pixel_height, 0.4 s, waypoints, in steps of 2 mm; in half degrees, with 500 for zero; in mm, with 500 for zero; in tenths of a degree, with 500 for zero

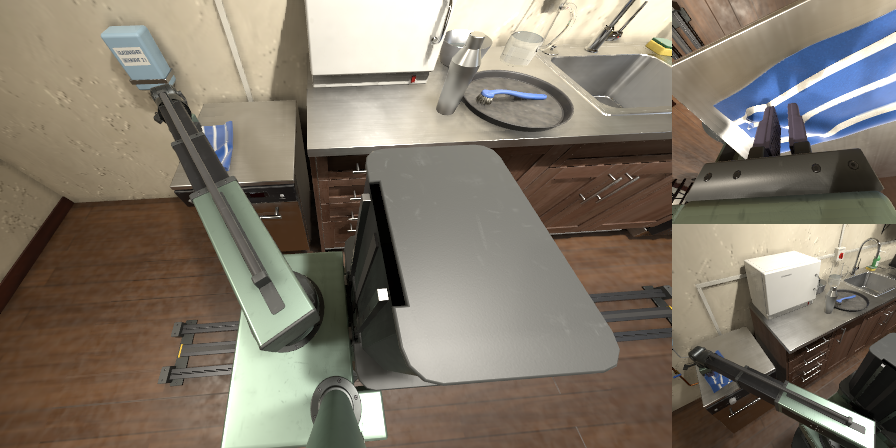R -535 579 709, 0 100 -1, 9 1 100, 13. Base. Camera 1352, 0 85 52, 100 0 0

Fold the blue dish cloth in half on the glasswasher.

R201152368500500500500 B499500500
